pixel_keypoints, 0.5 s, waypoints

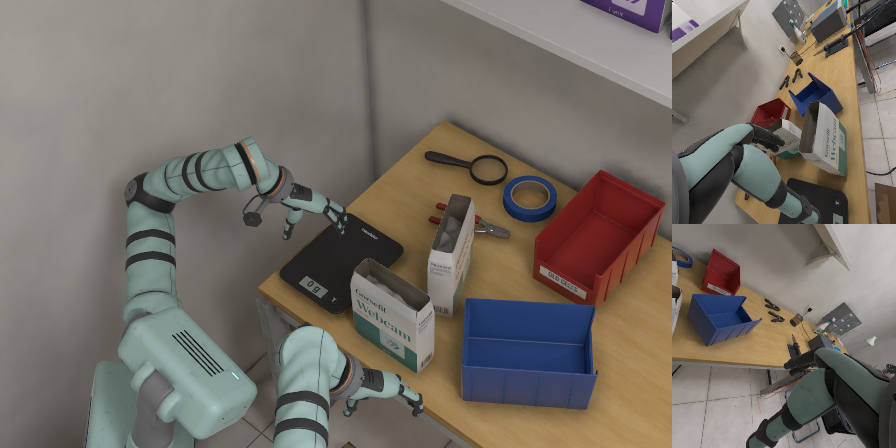R 68 274 1525, 7 65 76, 100 -9 -1, 81, tips 13 -10 103, 18 89 104, 3 89 105. L -39 14 1798, 7 65 76, -99 12 -2, 81, tips 13 8 104, 18 -87 105, 3 -88 105. Camera 1674, -7 -64 -76

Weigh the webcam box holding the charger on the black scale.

R542708500512777500579769500 L535482503518570494558527512t500498501i500502501m500503500
